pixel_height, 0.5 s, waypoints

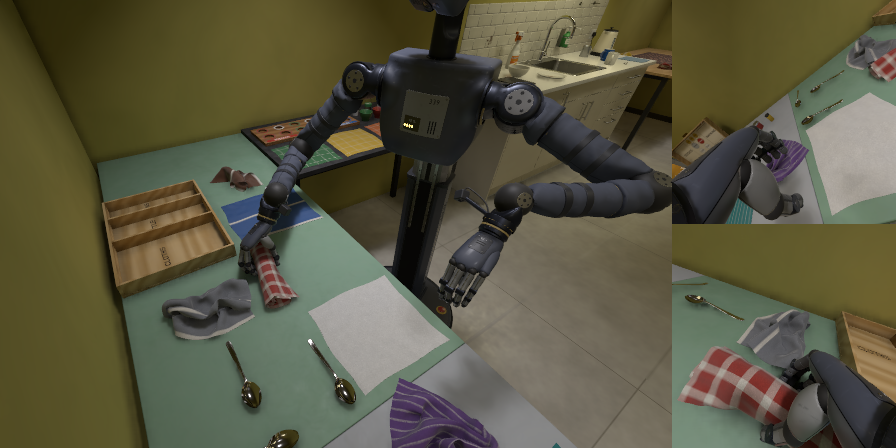R -208 704 692, 21 93 -32, -84 0 -54, 58, tips 17 0 124, 21 71 126, 4 76 125, -13 62 123, -29 59 110. L 267 544 480, -9 99 -14, 74 16 65, 60, tips 15 -10 124, 21 -84 126, 4 -84 125, -12 -84 121, -27 -87 109. Base. Camera 732, 1 61 79, 100 -2 0

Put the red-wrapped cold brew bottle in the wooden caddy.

R261267029500500501481t499521500i500489497m500495499r501505499l502510499 L453287188500499500501t500500500i500500500m500500500r500500500l500500500 B500500500
